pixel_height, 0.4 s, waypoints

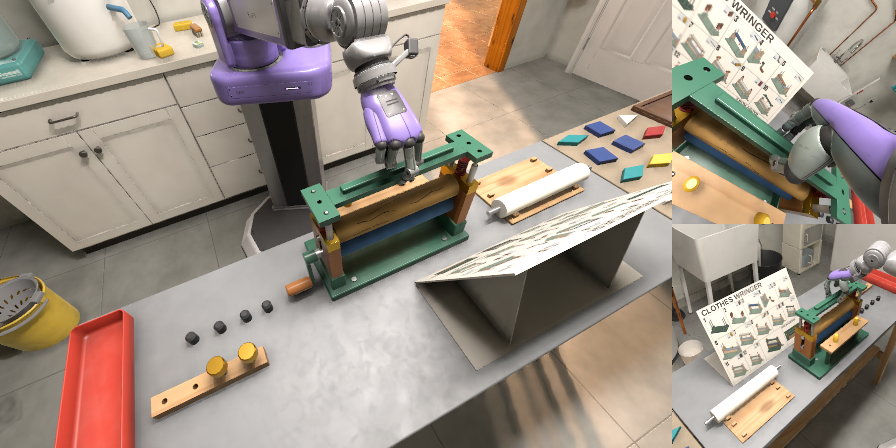R 84 343 412, 0 100 0, 42 0 -91, 30, tips 15 27 122, 23 72 123, 7 72 123, -8 28 64, -17 31 57. Base. Camera 586, -6 76 65, 100 7 0

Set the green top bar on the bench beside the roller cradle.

R400147285500500500485t505538481i498479494m498477491r500500500l501500501
